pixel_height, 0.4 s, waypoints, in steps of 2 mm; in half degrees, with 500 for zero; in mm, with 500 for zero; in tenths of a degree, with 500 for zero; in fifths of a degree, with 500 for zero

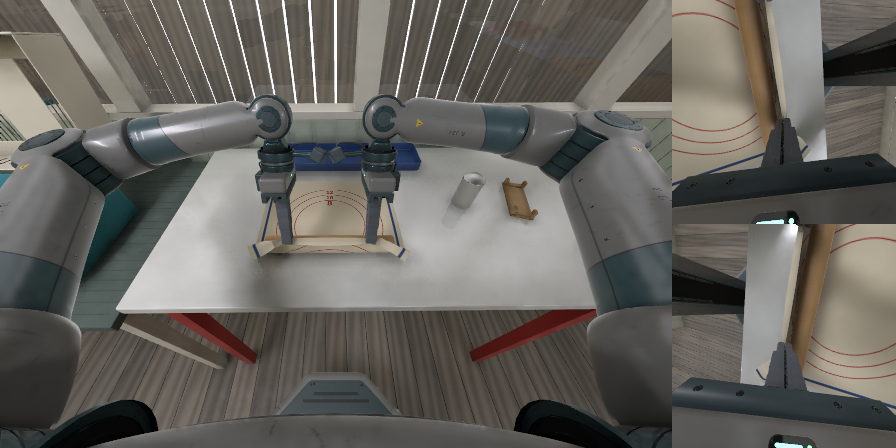R 83 422 326, 0 95 -32, -1 32 95, 2. L -115 422 325, 0 95 -32, 2 -32 -95, 2. Base. Head 0 49. Camera 1332, 0 75 66, 100 0 0

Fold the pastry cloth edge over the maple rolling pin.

R368228453482500499499 L288229453483500499499 B500500500
